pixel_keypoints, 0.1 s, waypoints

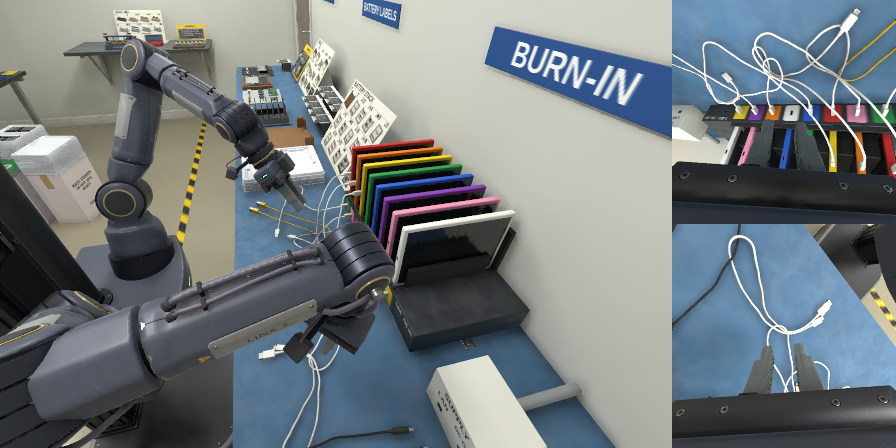R -28 191 505, -23 67 71, -85 -49 19, 22. L -88 -51 740, 55 74 39, 9 -52 85, 23. Base. Camera 607, 1 -77 -64

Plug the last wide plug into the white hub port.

R494618504490682501467663498 L426402522459457521454470513
